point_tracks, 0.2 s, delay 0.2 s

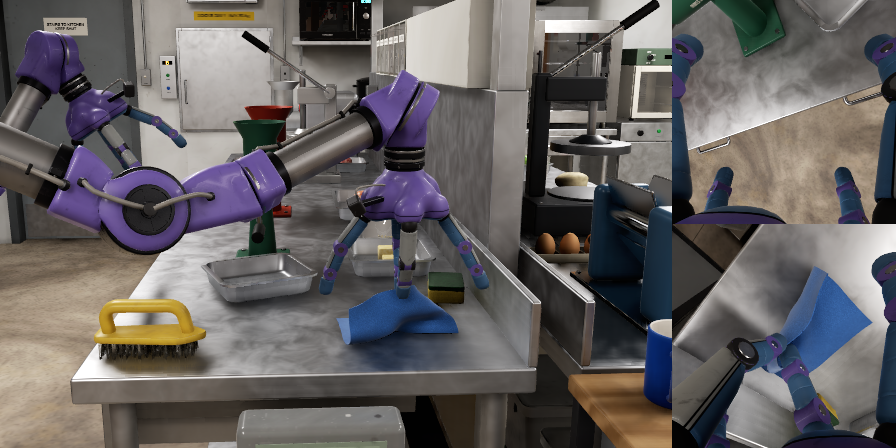R 101 91 1089, 1 96 27, -5 -27 96, 0, tips 0 -9 181, 115 0 177, 0 6 182, -122 0 175. L -411 -109 1456, 50 80 34, 39 15 -91, 195, tips 0 110 179, 110 0 179, 0 -110 179, -110 0 179. Camera 1308, 0 -98 -22
0: (402.5, 206.4, 1.056)
1: (402.0, 285.0, 1.079)
2: (400.2, 280.4, 1.098)
3: (0.000, -0.009, 0.181)
4: (0.115, 0.000, 0.177)
5: (0.000, 0.006, 0.182)
6: (-0.122, 0.000, 0.175)
10: (97.8, 120.0, 1.415)
11: (141.1, 174.6, 1.358)
12: (127.3, 165.6, 1.554)
13: (0.000, 0.110, 0.179)
14: (0.110, 0.000, 0.179)
15: (0.000, -0.110, 0.179)
16: (-0.110, 0.000, 0.179)

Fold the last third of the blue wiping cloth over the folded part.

0: (407.1, 207.4, 1.023)
1: (404.0, 285.4, 1.059)
2: (402.2, 279.2, 1.078)
3: (0.000, 0.006, 0.172)
4: (0.116, 0.000, 0.177)
5: (0.000, -0.015, 0.171)
10: (98.0, 119.9, 1.415)
11: (141.2, 174.7, 1.358)
12: (127.3, 165.5, 1.554)
